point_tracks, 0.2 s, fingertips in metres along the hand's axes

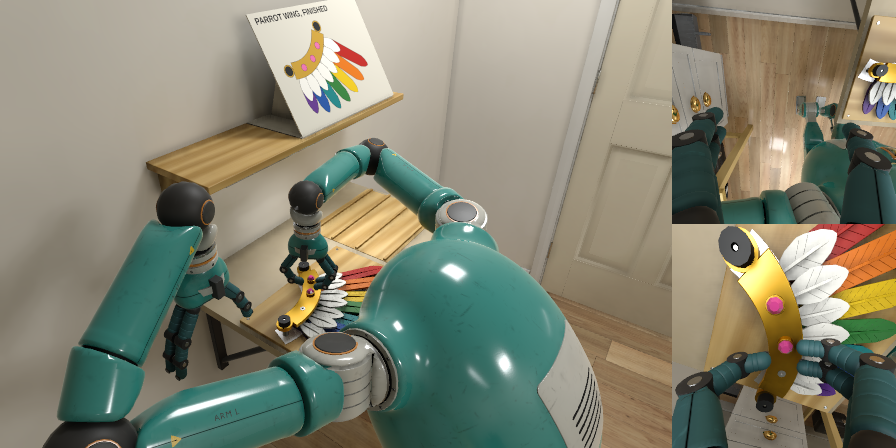R -63 145 1096, 0 86 52, 99 8 -14, 24, tips 0 -21 129, 12 20 131, -12 20 131. L -195 178 737, 1 85 53, 57 -44 69, 126, tips 0 75 145, 12 -74 147, -12 -74 147. Base. Camera 774, -2 -85 -53
0: (306.8, 242.0, 1.034)
1: (299.3, 283.5, 1.099)
2: (317.7, 285.4, 1.093)
3 thumb: (0.000, -0.021, 0.129)
4 index: (0.012, 0.020, 0.131)
5 middle: (-0.012, 0.020, 0.131)
10: (199.5, 276.1, 0.673)
11: (244.9, 309.2, 0.787)
12: (174.9, 365.6, 0.687)
13 thumb: (0.000, 0.075, 0.145)
14 index: (0.012, -0.074, 0.147)
15 middle: (-0.012, -0.074, 0.147)
base: (0.000, 0.000, 0.000)

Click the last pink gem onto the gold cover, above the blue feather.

0: (306.6, 235.9, 1.026)
1: (299.1, 278.1, 1.091)
2: (317.7, 280.0, 1.085)
3 thumb: (0.000, -0.022, 0.129)
